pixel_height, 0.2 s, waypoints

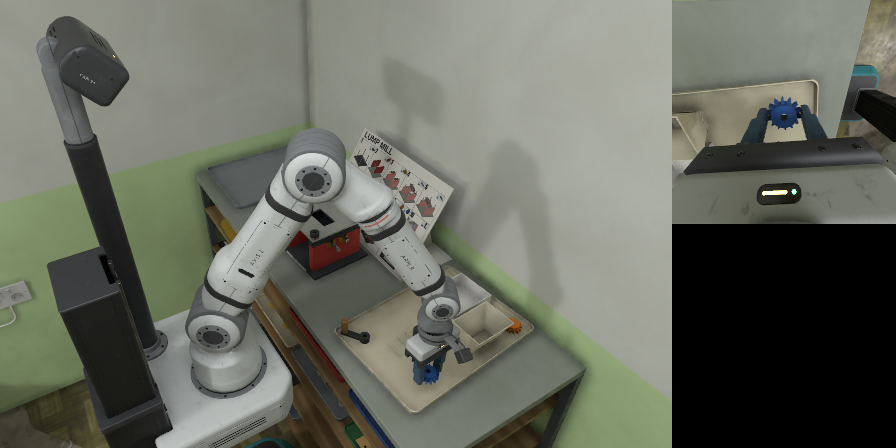R 198 940 723, 0 100 0, -82 0 -58, 47. Base. Camera 1018, 0 60 80, 100 0 0

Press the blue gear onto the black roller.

R427371077500500500490 B500500500
